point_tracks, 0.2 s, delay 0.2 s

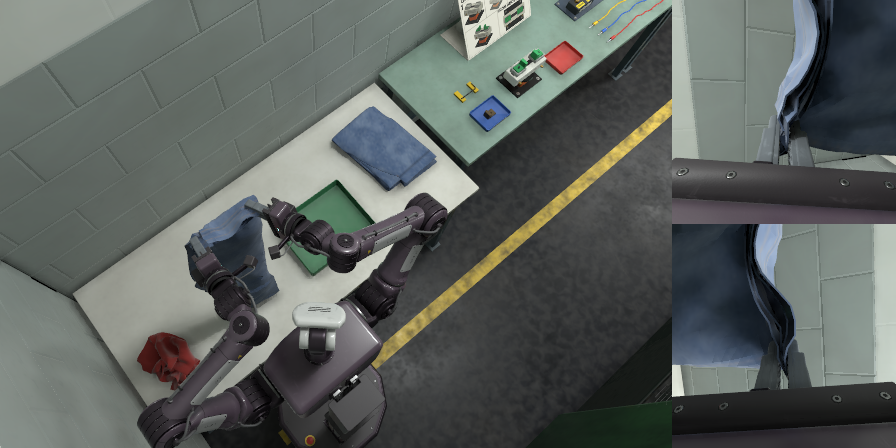R -214 -44 1420, -82 -36 45, -19 -56 -81, 7. L -345 49 1387, -54 -63 57, 18 57 80, 8. Base. Camera 2206, 1 -36 -93
0: (287.5, 222.8, 1.367)
1: (252.1, 208.6, 1.431)
2: (248.8, 202.4, 1.410)
10: (215.6, 275.8, 1.319)
11: (197.5, 245.8, 1.398)
12: (193.3, 239.8, 1.376)
base: (0.000, 0.000, 0.000)

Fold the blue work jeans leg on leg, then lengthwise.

0: (287.9, 223.0, 1.366)
1: (252.4, 208.6, 1.429)
2: (249.3, 202.8, 1.409)
10: (215.9, 276.2, 1.318)
11: (197.5, 245.8, 1.396)
12: (193.7, 240.3, 1.375)
